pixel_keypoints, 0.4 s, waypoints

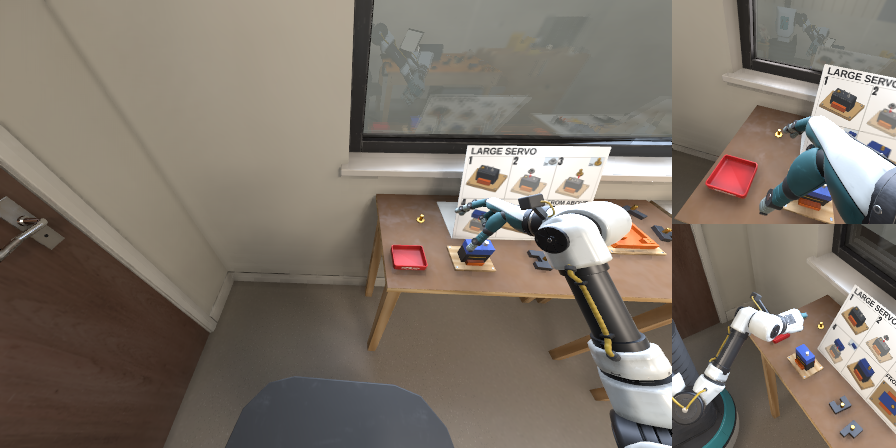R 336 10 578, -46 49 74, 13 -79 60, 96, tips 15 -12 123, 24 105 124, 6 106 125, -10 40 66, -21 39 60. Base. Camera 600, -1 -69 -73

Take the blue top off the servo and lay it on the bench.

R698470460678553454656498474t500500500i499500500r500500500l500500500 B500500500
